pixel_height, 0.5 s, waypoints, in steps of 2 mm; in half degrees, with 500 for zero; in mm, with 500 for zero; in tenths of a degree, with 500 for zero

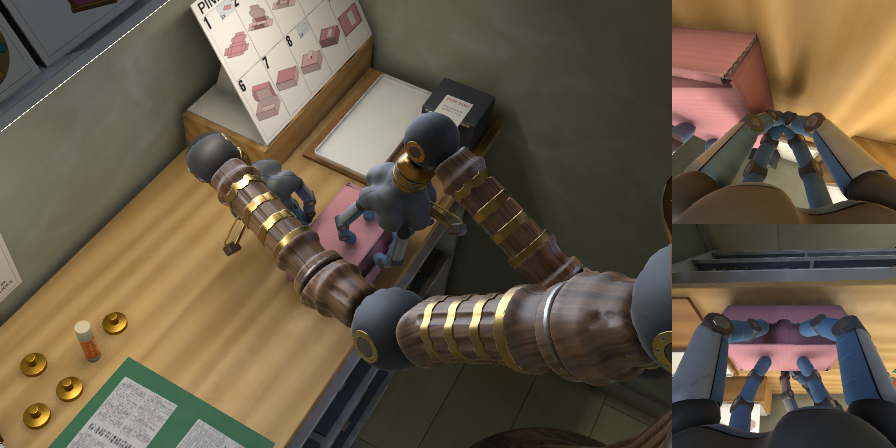R 110 1087 887, -21 97 14, -95 -18 -24, 68, tips 0 -43 179, 42 2 178, -1 44 179, -44 1 179. L -29 1133 956, 47 84 27, -84 52 -18, 0, tips 0 7 180, 9 -2 181, 0 -11 179, -10 -2 180. Base. Camera 1983, 3 77 64, 100 -4 0

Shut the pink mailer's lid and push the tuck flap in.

R380242441491500487497t500500500i501498500m503497500r501499500 L298220425t500475483i463502472m500534474r536501473 B500500500
